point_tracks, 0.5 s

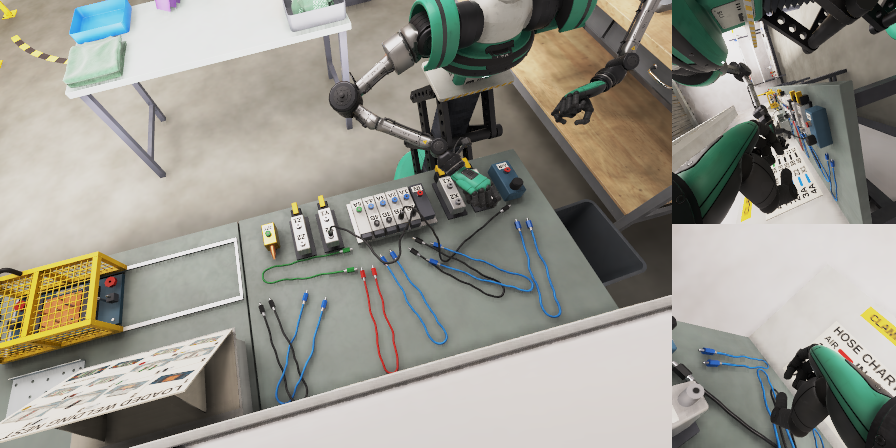R 439 -49 961, 35 83 44, 53 22 -82, 11, tips 17 29 107, 18 65 108, 6 43 74, -10 40 66, -22 39 59. L 737 -310 1009, -17 99 -1, 97 17 -19, 12, tips 17 -28 106, 17 -66 108, 6 -44 74, -10 -40 66, -21 -39 59. Base. Camera 992, -9 -45 -89
0: (475.7, 170.5, 0.908)
1: (477.2, 205.7, 0.974)
2: (486.5, 207.5, 0.949)
3: (0.017, 0.029, 0.107)
4: (0.018, 0.065, 0.108)
5: (0.006, 0.043, 0.074)
6: (-0.010, 0.040, 0.066)
7: (-0.022, 0.039, 0.059)
10: (575.7, 86.9, 1.010)
11: (574.9, 125.0, 1.006)
12: (563.8, 123.9, 1.012)
13: (0.017, -0.028, 0.106)
14: (0.017, -0.066, 0.108)
15: (0.006, -0.044, 0.074)
16: (-0.010, -0.040, 0.066)
17: (-0.021, -0.039, 0.059)
base: (0.000, 0.000, 0.000)

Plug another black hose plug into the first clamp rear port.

0: (492.4, 177.3, 0.904)
1: (492.4, 204.9, 0.991)
2: (500.5, 209.3, 0.967)
3: (0.017, 0.028, 0.107)
7: (-0.021, 0.039, 0.059)
10: (575.8, 87.0, 1.010)
11: (575.0, 125.0, 1.006)
12: (563.8, 123.9, 1.012)
14: (0.018, -0.066, 0.108)
15: (0.006, -0.043, 0.074)
16: (-0.010, -0.041, 0.065)
